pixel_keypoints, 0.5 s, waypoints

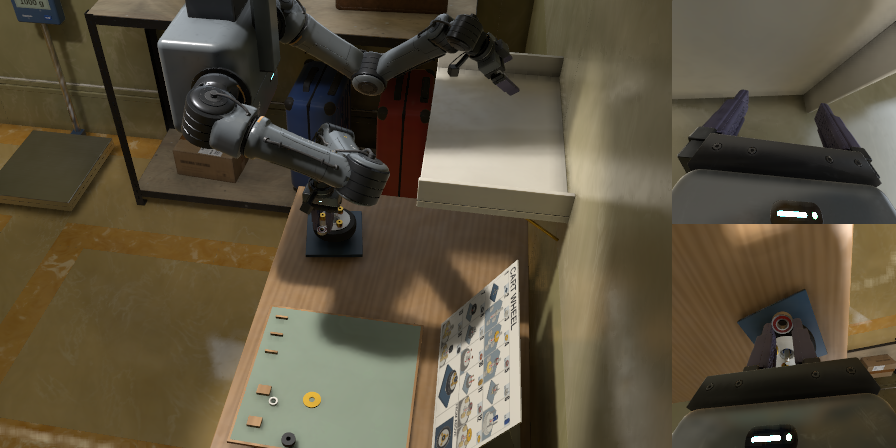R -35 2 1952, 1 73 69, -97 -17 20, 26. L 441 -383 1841, 66 32 68, -6 -88 47, 94. Base. Camera 1459, -2 -73 -69

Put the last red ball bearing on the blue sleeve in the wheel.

R502417529508470526497464529 L646241500 B500500500
